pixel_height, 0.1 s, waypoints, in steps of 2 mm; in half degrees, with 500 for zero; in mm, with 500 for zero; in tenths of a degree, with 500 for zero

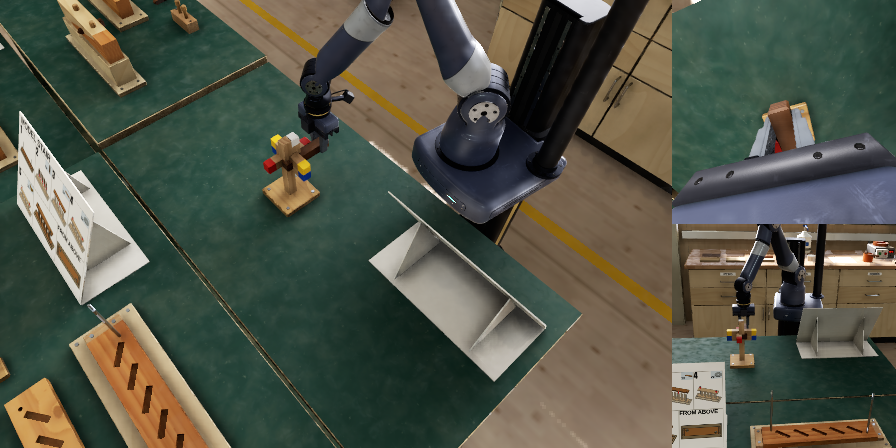R -50 971 919, 0 100 0, 65 0 -76, 25. Base. Camera 1902, 0 83 56, 100 0 0

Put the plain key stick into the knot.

R319143465500499501514 B500500500
